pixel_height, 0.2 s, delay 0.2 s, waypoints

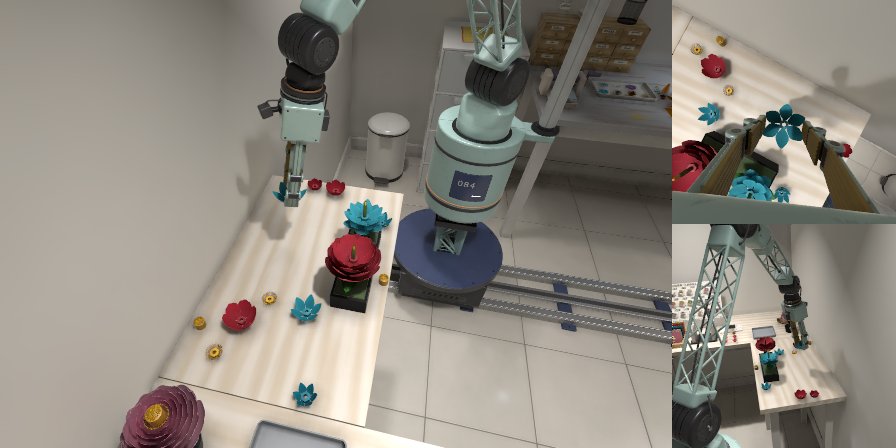R -111 599 734, -18 98 -2, -13 0 99, 71. Base. Camera 788, 0 70 71, 100 0 0

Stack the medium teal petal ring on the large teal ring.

R314179220500473498495 B500500500
